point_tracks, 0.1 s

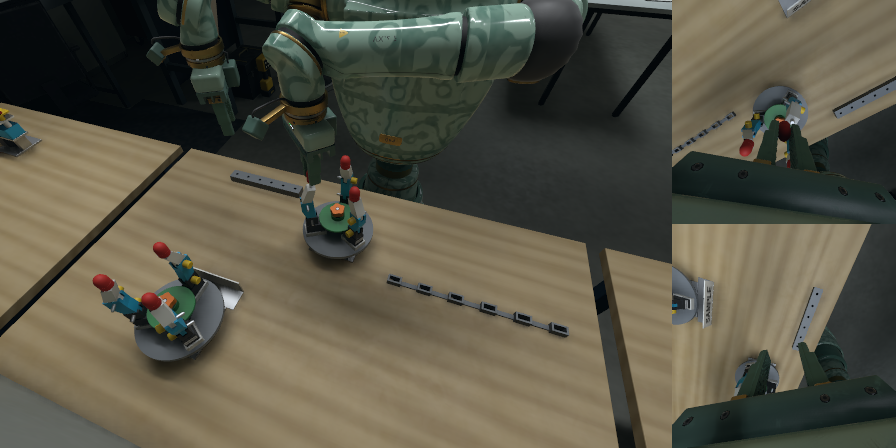R -219 -207 629, 3 62 78, -17 -77 62, 40. L -44 -91 561, 2 63 78, -43 -70 57, 16. Base. Camera 615, -2 -62 -79
0: (206.2, 60.2, 0.535)
1: (226.6, 129.7, 0.611)
2: (227.9, 113.1, 0.647)
10: (304.6, 113.2, 0.468)
11: (307.0, 167.0, 0.571)
12: (314.7, 179.1, 0.551)
base: (0.000, 0.000, 0.000)

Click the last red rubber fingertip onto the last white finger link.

0: (204.3, 60.3, 0.536)
1: (224.2, 129.7, 0.612)
2: (225.6, 113.1, 0.648)
10: (303.4, 116.0, 0.484)
11: (307.0, 170.1, 0.584)
12: (311.1, 176.8, 0.572)
